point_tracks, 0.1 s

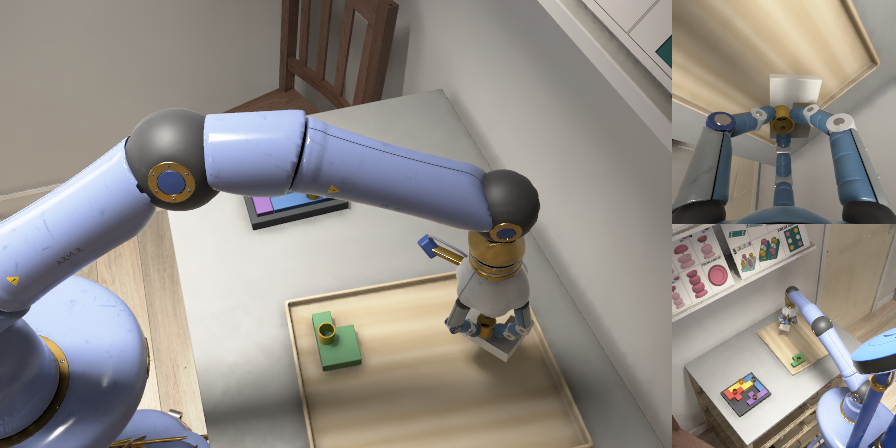R 204 133 833, 13 60 79, 90 -40 15, 19, tips 0 -20 145, 14 8 144, -14 8 144. Base. Camera 864, 1 -61 -79
0: (492.5, 273.5, 0.738)
1: (474.1, 327.5, 0.830)
2: (499.0, 315.4, 0.835)
3: (0.000, -0.020, 0.145)
4: (0.014, 0.008, 0.144)
5: (-0.014, 0.008, 0.144)
base: (0.000, 0.000, 0.000)

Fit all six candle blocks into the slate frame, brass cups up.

0: (478.3, 257.8, 0.747)
1: (466.4, 311.4, 0.839)
2: (480.0, 302.4, 0.845)
3: (0.000, -0.006, 0.139)
4: (0.002, -0.002, 0.136)
5: (0.000, -0.002, 0.135)
